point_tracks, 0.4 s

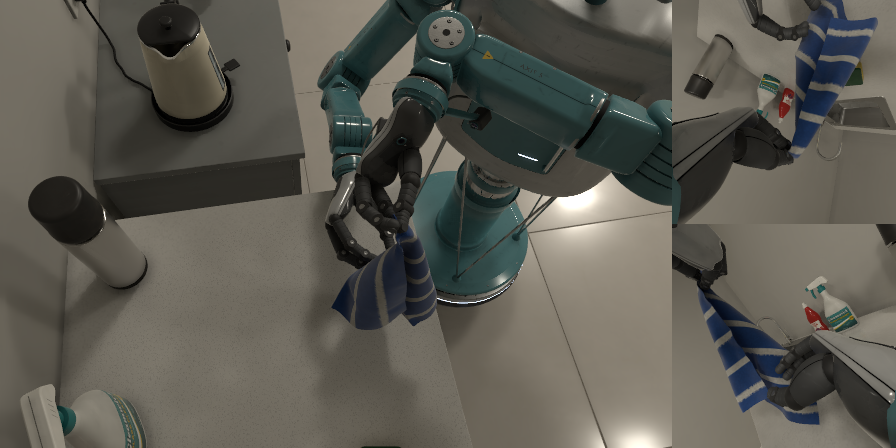R 65 41 763, 61 76 -23, -77 48 -42, 22, tips 15 28 124, 21 65 125, 4 65 125. L 70 0 550, 9 82 -56, 81 -39 -44, 0, tips 13 -47 124, 22 -51 126, 3 -51 125. Camera 1749, 3 -43 -90
0: (330.3, 191.0, 0.791)
1: (388.2, 243.3, 0.772)
2: (367.7, 257.4, 0.754)
3: (0.015, 0.028, 0.124)
4: (0.021, 0.065, 0.125)
5: (0.004, 0.065, 0.125)
10: (382.9, 141.8, 0.617)
11: (407.2, 219.1, 0.545)
12: (391.3, 226.3, 0.554)
13: (0.013, -0.047, 0.124)
14: (0.022, -0.051, 0.126)
15: (0.003, -0.051, 0.125)

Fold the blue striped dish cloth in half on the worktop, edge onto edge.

0: (335.3, 195.1, 0.793)
1: (392.2, 248.3, 0.772)
2: (371.3, 262.1, 0.755)
5: (0.004, 0.066, 0.125)
13: (0.021, -0.083, 0.101)
14: (0.018, -0.022, 0.109)
15: (0.005, -0.037, 0.117)
